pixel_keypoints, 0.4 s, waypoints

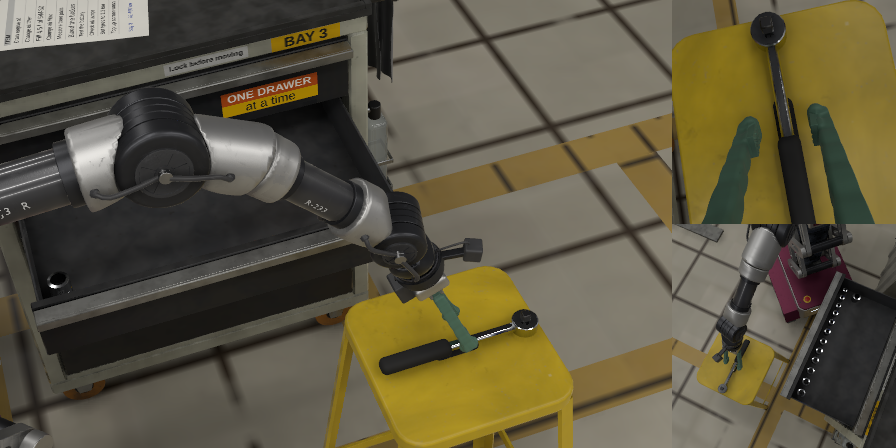R 175 146 1606, 39 53 75, 35 67 -65, 45. Camera 1974, -2 -69 -73

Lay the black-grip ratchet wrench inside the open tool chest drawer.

R600611519617645518636694518
